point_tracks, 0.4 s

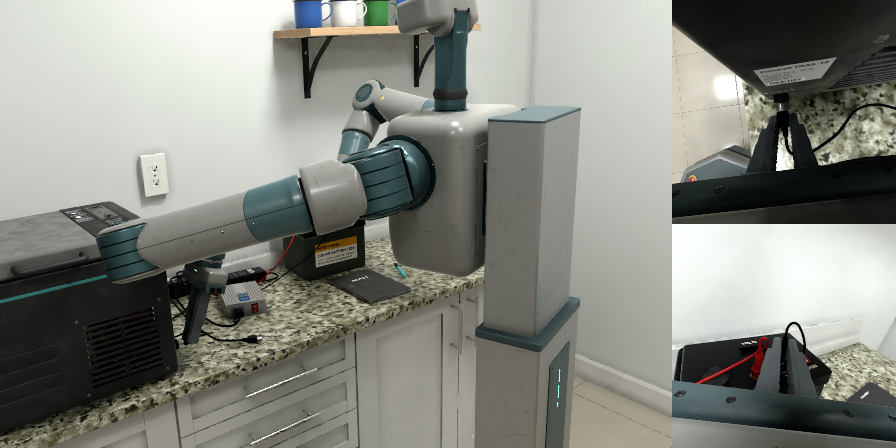R -3 -59 1913, -1 -11 99, 100 -5 1, 10. L -328 253 1418, -23 97 7, -59 -20 78, 17. Base. Camera 694, -4 -96 -28
0: (334.5, 206.9, 1.794)
1: (329.2, 203.8, 1.913)
2: (338.9, 203.4, 1.913)
10: (201.6, 283.8, 1.409)
11: (186.6, 332.2, 1.432)
12: (193.3, 337.7, 1.403)
base: (0.000, 0.000, 0.000)

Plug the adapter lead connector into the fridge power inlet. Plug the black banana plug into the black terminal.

0: (334.6, 209.0, 1.795)
1: (330.8, 205.8, 1.914)
2: (337.4, 205.5, 1.914)
10: (201.5, 283.5, 1.409)
11: (188.0, 333.2, 1.425)
12: (191.6, 336.2, 1.409)
